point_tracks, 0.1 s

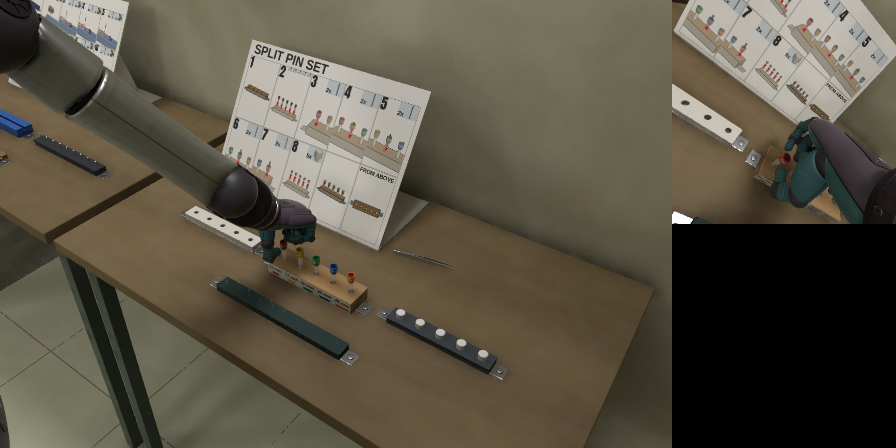R -87 46 1060, 3 77 64, 59 -53 61, 15, tips 17 26 107, 17 67 108, 7 44 70, -10 41 61, -21 40 56. Base. Camera 725, 0 -79 -61
0: (279.1, 194.7, 0.983)
1: (278.9, 254.8, 1.050)
2: (291.7, 243.6, 1.071)
3: (0.017, 0.026, 0.107)
4: (0.017, 0.067, 0.108)
5: (0.007, 0.044, 0.070)
6: (-0.010, 0.041, 0.061)
7: (-0.021, 0.040, 0.056)
base: (0.000, 0.000, 0.000)

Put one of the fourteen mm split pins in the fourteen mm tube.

0: (277.0, 191.9, 0.983)
1: (278.9, 252.7, 1.048)
2: (291.1, 242.1, 1.068)
3: (0.017, 0.028, 0.106)
4: (0.017, 0.066, 0.108)
5: (0.006, 0.044, 0.074)
6: (-0.010, 0.040, 0.066)
7: (-0.021, 0.039, 0.059)
